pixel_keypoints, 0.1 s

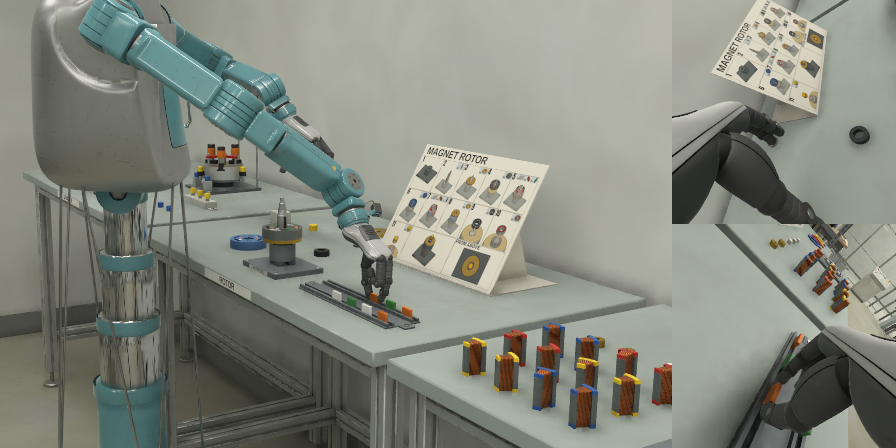R 78 137 1950, -1 98 20, 52 18 -84, 16, tips 15 25 124, 15 69 125, 6 44 74. L -77 -136 2455, -1 98 20, -95 -7 31, 96, tips 15 12 123, 22 -105 124, 4 -106 126. Base. Camera 551, 1 -98 -20

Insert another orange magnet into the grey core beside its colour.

R539513500534597499542603501t500505500i500495500m500500500 L469347500447416500490420500t500500500i500500500m500501500 B500500500
